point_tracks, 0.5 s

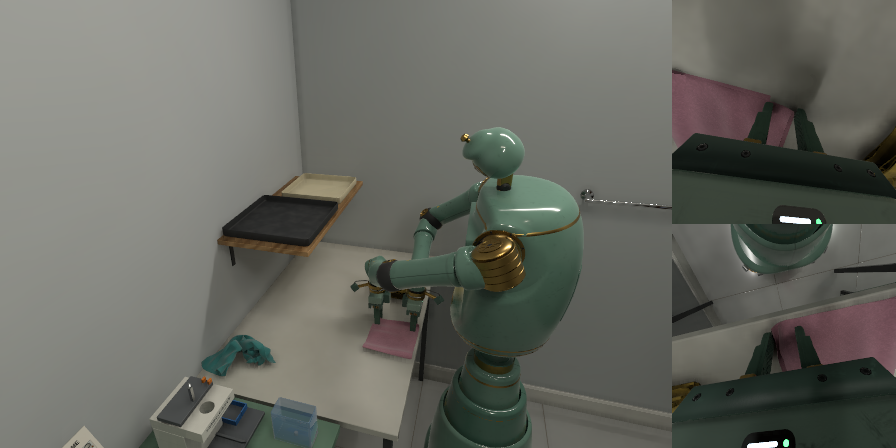R 283 367 1518, 1 93 38, -31 36 -88, 31. L 159 351 1560, 6 93 36, 31 -36 88, 31. Base. Camera 1010, -3 -90 -43
0: (414.9, 295.4, 1.473)
1: (413.7, 319.7, 1.541)
2: (411.7, 327.8, 1.496)
10: (376.8, 288.8, 1.516)
11: (379.1, 313.0, 1.582)
12: (376.1, 320.7, 1.537)
base: (0.000, 0.000, 0.000)

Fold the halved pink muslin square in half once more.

0: (414.7, 296.6, 1.471)
1: (413.0, 322.7, 1.529)
2: (411.6, 328.1, 1.498)
10: (376.2, 290.4, 1.514)
11: (378.3, 316.3, 1.570)
12: (376.3, 321.3, 1.540)
